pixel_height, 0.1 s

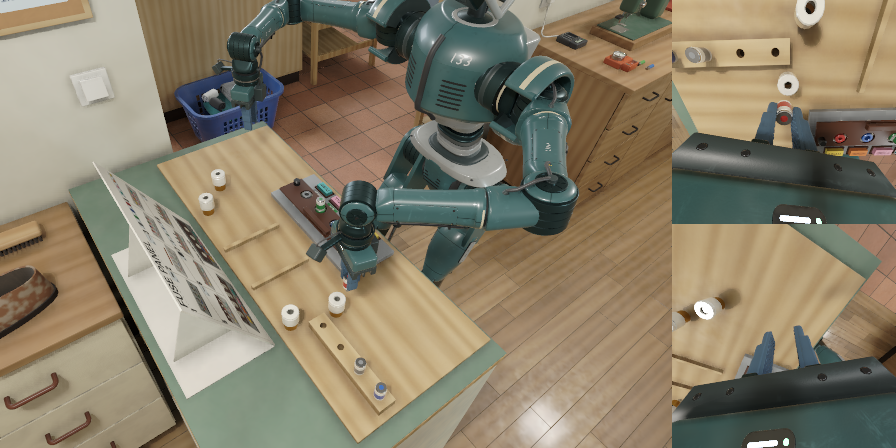R -193 732 1064, 0 100 0, 23 0 97, 28. L 65 750 562, -1 100 -1, -37 0 93, 21. Base. Camera 873, 4 73 69, 100 -5 0

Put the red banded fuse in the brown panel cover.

R250121141 L350257122501500500487 B500500500
